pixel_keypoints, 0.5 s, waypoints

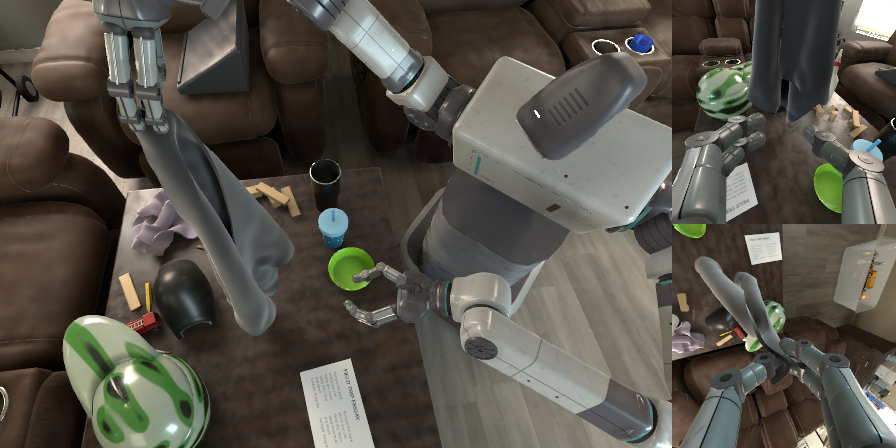R -199 -115 397, -16 83 53, 15 55 -82, 0, tips 0 -7 146, 12 3 147, -12 5 147. L 41 134 728, -89 2 46, 22 -85 47, 40, tips 0 29 146, 12 -28 147, -12 -28 147. Camera 1060, 0 -49 -87

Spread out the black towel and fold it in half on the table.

R299144499316334499311343499t500531479i500475485m500475485 L580607500523578502517625498t500500500i500500500m500500500
